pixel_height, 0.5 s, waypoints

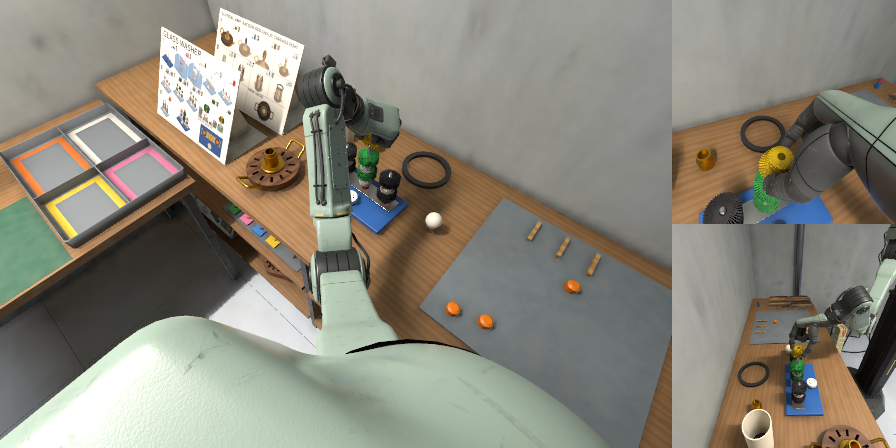R 99 535 640, 0 91 42, 100 0 0, 27, tips 21 23 149, 20 84 150, 8 52 83, -14 49 74. Base. Camera 767, 0 82 57, 100 0 0

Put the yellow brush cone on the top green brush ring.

R372135229500500501485t501508499i501493499m500500500r500500500
